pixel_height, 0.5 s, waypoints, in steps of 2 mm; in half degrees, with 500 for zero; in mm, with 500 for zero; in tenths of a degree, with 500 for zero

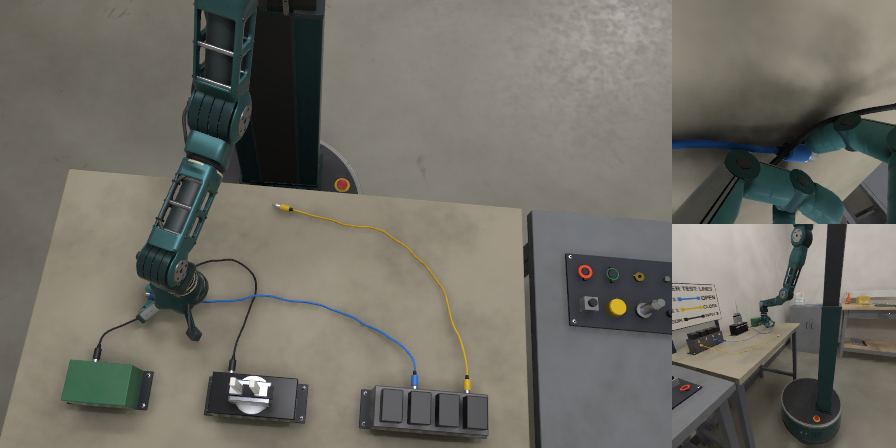R -298 1202 305, -51 86 7, -85 -52 11, 37, tips 0 30 106, 22 13 137, -22 13 137. Base. Camera 2020, 4 93 36, 100 -4 0

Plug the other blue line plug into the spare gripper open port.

R158295408500500500499t500500500i500500500m500500500 B500500500
